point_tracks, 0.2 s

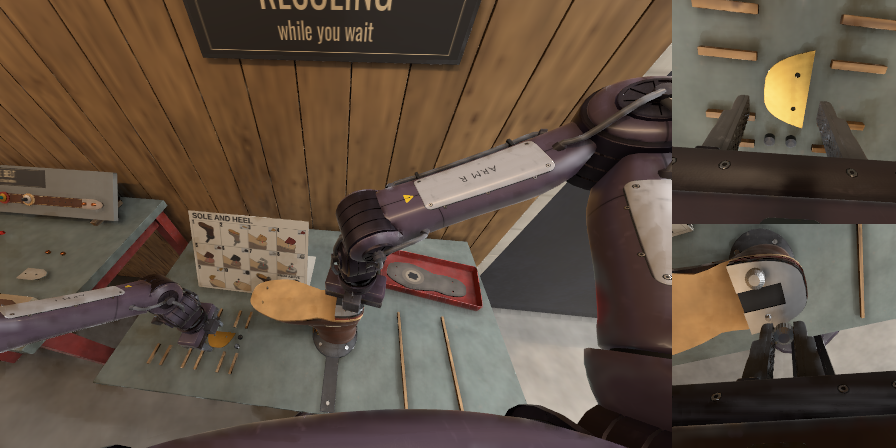R 38 186 510, 0 68 74, 97 19 -17, 16. L -382 348 697, -1 68 74, 9 -73 67, 62. Base. Camera 799, 0 -68 -74
0: (355.2, 278.6, 0.421)
1: (343.8, 302.7, 0.513)
2: (359.5, 306.7, 0.506)
10: (194.8, 321.1, 0.609)
11: (218.2, 321.2, 0.725)
12: (206.2, 349.3, 0.670)
base: (0.000, 0.000, 0.000)

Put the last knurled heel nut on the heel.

0: (347.9, 277.4, 0.430)
1: (341.4, 303.3, 0.519)
2: (350.2, 303.4, 0.518)
10: (194.9, 321.1, 0.608)
11: (218.3, 321.2, 0.724)
12: (206.2, 349.3, 0.669)
